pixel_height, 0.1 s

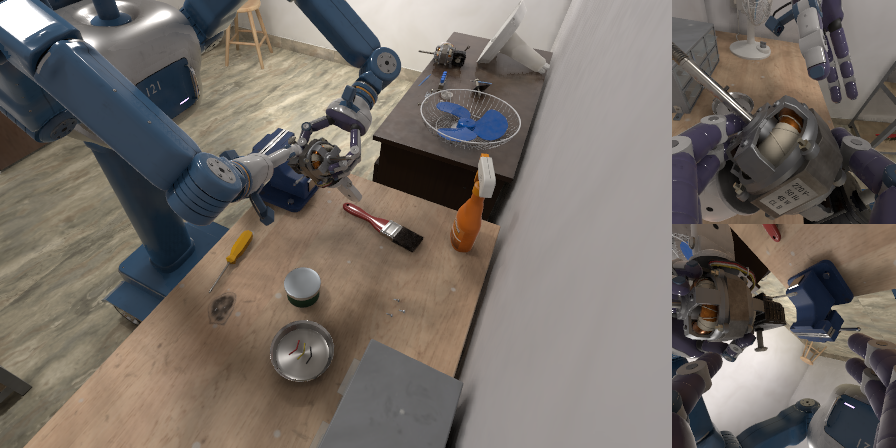R -114 464 552, 20 54 82, -81 56 -17, 106, tips 0 -62 145, 12 61 147, -12 61 147. L -23 475 593, -51 41 -75, -85 -12 51, 67, tips 0 46 145, 12 -35 146, -12 -41 147. Camera 726, 1 74 67, 100 -2 0

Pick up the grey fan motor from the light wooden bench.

R282154286475485476500t500500500i500500500m500500500 L329160254529481515485t500463492i500528493m500532492
